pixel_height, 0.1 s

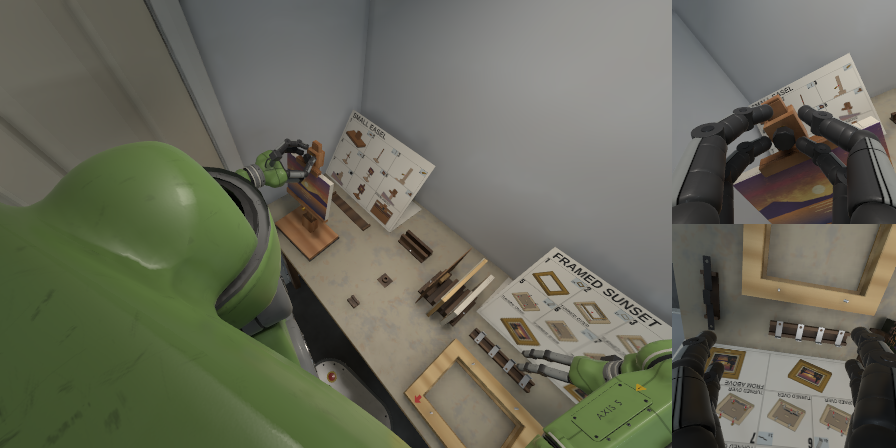R 495 672 28, 0 100 0, -75 0 66, 126, tips 18 -74 147, 18 74 147, -18 74 147, -18 -74 147. L -86 488 568, 73 18 67, 51 50 -69, 23, tips 18 21 146, 18 -19 146, -18 -20 146, -18 21 147. Base. Head 42 55. Camera 853, 0 82 57, 100 0 0

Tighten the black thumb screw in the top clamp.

R559385181i500500500 L303153367461491464506t500501501i500497501m500497500r500502500 B500500500
